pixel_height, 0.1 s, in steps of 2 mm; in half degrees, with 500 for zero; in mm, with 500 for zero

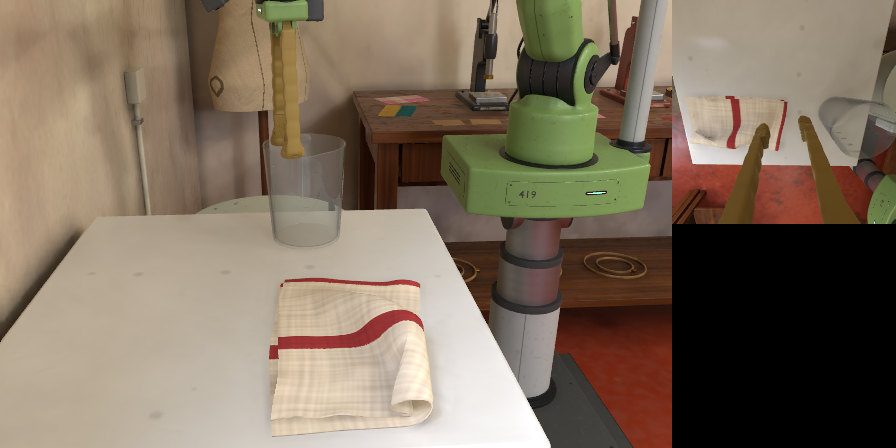R -60 200 786, 1 100 1, -28 0 96, 45. Camera 1244, 0 37 93, 100 0 0

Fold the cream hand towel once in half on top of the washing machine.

R287138522500498500500
